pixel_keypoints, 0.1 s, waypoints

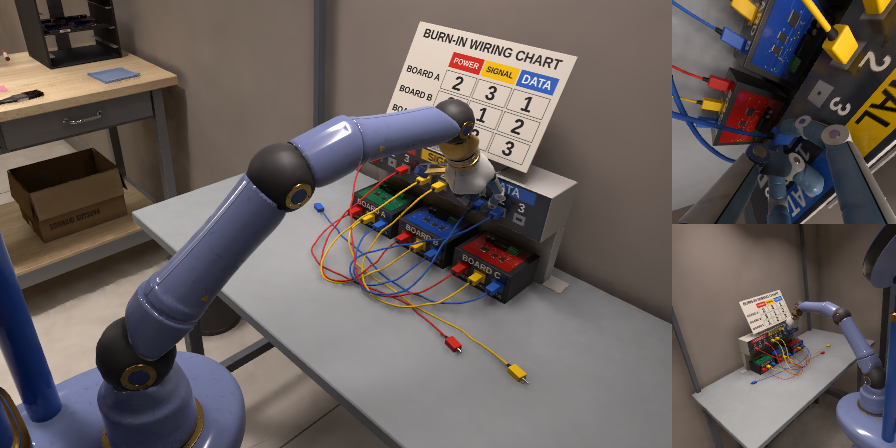R 288 -42 1100, 38 51 77, 64 -75 18, 22, tips 0 28 101, 14 -4 141, -14 -3 141. Base. Camera 1569, 3 -85 -53

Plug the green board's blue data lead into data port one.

R627418498636477500644463497t500500500i484506495m515505495 B500501500
